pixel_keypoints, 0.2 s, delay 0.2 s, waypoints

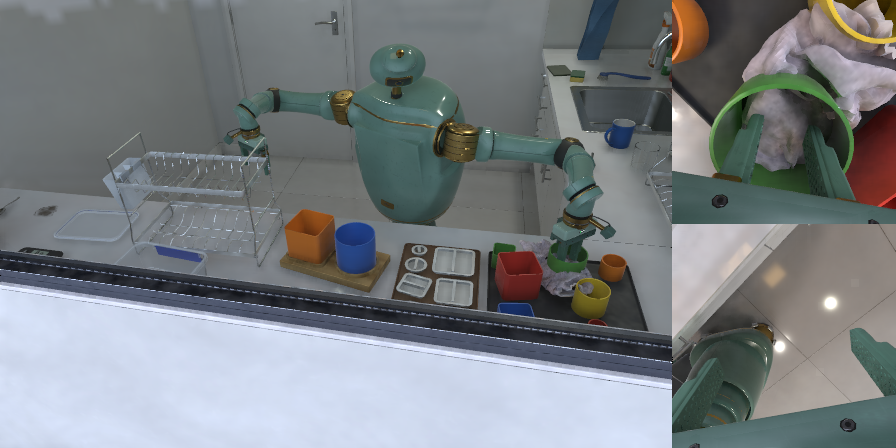R -284 -207 1835, 7 82 57, -71 -36 60, 110. L 630 94 1393, 7 82 57, -90 30 -32, 36. Base. Camera 994, -7 -82 -57

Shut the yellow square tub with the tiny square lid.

R415367500 L736498502721557502736547502 B500500500
